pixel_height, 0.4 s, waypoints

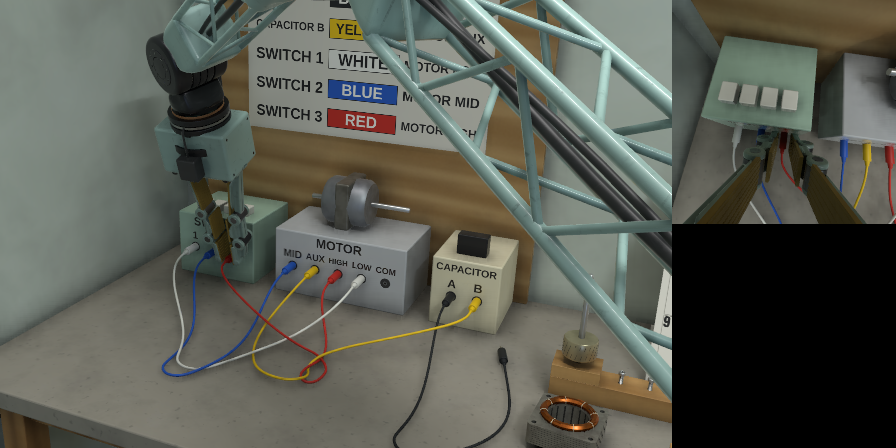R -161 474 1196, 12 95 29, 92 0 -40, 22. Camera 545, 1 34 94, 100 -3 0

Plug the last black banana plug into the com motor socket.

R228244075501500500502
